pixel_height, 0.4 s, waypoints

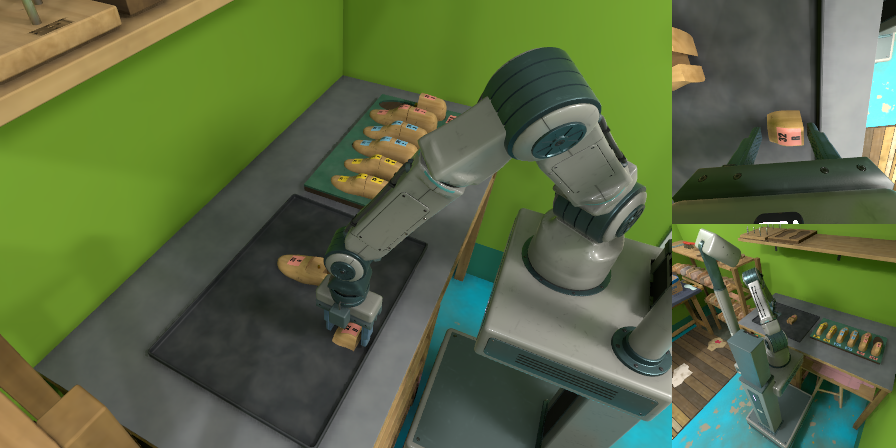R 21 776 485, 0 100 -1, 88 0 -48, 64. Base. Camera 802, 0 71 71, 100 0 0

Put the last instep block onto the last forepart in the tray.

R347330025501501500480 B500500500
